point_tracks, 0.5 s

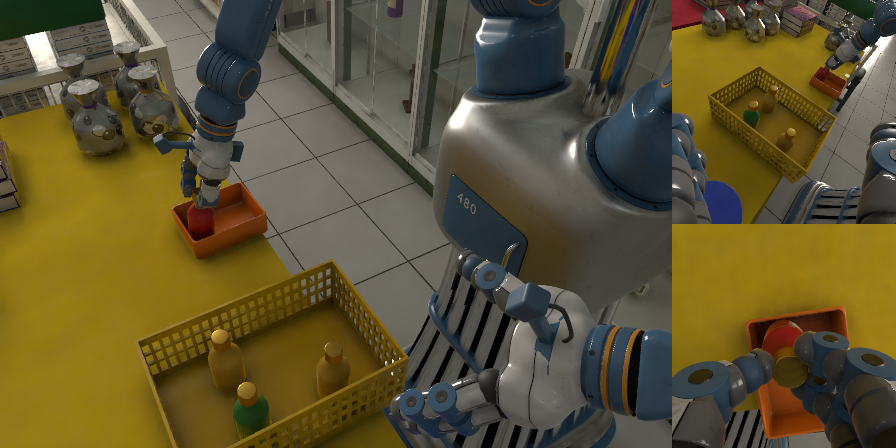R -224 -53 947, -32 77 56, -36 -64 68, 10, tips 0 -17 115, 16 16 116, -16 15 117. L 97 96 482, -75 -4 65, 40 -82 41, 115, tips 0 72 116, 15 -71 117, -15 -71 117. Camera 726, 0 -73 -69
0: (214.6, 129.5, 0.880)
1: (201.8, 196.9, 0.937)
2: (198.2, 185.9, 0.957)
3: (0.000, -0.017, 0.115)
4: (0.016, 0.016, 0.116)
5: (-0.016, 0.015, 0.117)
10: (600.0, 364.9, 0.403)
11: (473.7, 268.6, 0.510)
12: (423.0, 412.1, 0.454)
13: (0.000, 0.072, 0.116)
14: (0.015, -0.071, 0.117)
15: (-0.015, -0.071, 0.117)

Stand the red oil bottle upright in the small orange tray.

0: (215.6, 134.3, 0.885)
1: (202.0, 199.1, 0.945)
2: (199.6, 191.7, 0.959)
3: (0.000, -0.010, 0.110)
4: (0.006, 0.009, 0.111)
5: (-0.006, 0.009, 0.113)
10: (600.4, 365.2, 0.403)
11: (474.0, 268.8, 0.510)
12: (423.3, 412.4, 0.454)
